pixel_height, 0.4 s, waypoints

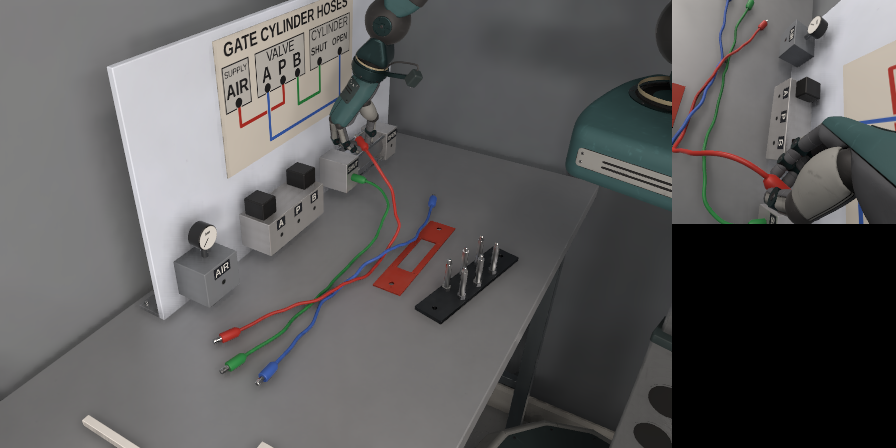R 50 512 1049, 28 90 34, -88 38 -28, 11, tips 15 36 123, 21 61 125, 4 62 125. Base. Camera 713, 0 55 83, 100 0 0

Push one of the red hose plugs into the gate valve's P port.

R329191137503451483489t503525489i499484493m500491496
